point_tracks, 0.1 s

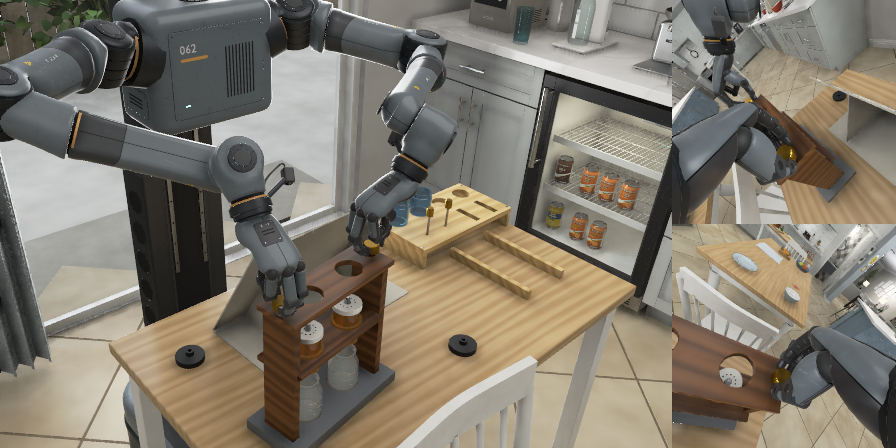R -83 117 1039, -4 86 51, 57 44 -70, 22, tips 18 27 124, 25 65 124, 6 65 125, -13 42 57. L 61 33 1193, -3 86 51, 82 -27 51, 21, tips 17 -27 124, 25 -63 124, 6 -64 124, -14 -43 56. Base. Camera 937, 3 -86 -51
0: (281.0, 232.4, 0.977)
1: (274.6, 291.6, 1.053)
2: (288.4, 305.6, 1.024)
3: (0.018, 0.027, 0.124)
4: (0.025, 0.065, 0.124)
5: (0.006, 0.065, 0.125)
6: (-0.013, 0.042, 0.057)
10: (373.6, 181.1, 1.132)
11: (378.4, 238.3, 1.203)
12: (360.2, 244.8, 1.183)
13: (0.017, -0.027, 0.124)
14: (0.025, -0.063, 0.124)
15: (0.006, -0.064, 0.124)
16: (-0.014, -0.043, 0.056)
base: (0.000, 0.000, 0.000)

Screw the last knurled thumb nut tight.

0: (280.7, 232.3, 0.976)
1: (278.5, 293.5, 1.048)
2: (284.0, 303.6, 1.027)
3: (0.019, 0.043, 0.120)
4: (0.024, 0.058, 0.122)
5: (0.006, 0.057, 0.122)
6: (-0.013, 0.042, 0.058)
10: (373.6, 181.1, 1.132)
11: (375.1, 239.5, 1.200)
12: (363.6, 243.6, 1.187)
13: (0.019, -0.052, 0.116)
14: (0.024, -0.050, 0.120)
15: (0.006, -0.051, 0.119)
16: (-0.013, -0.043, 0.056)
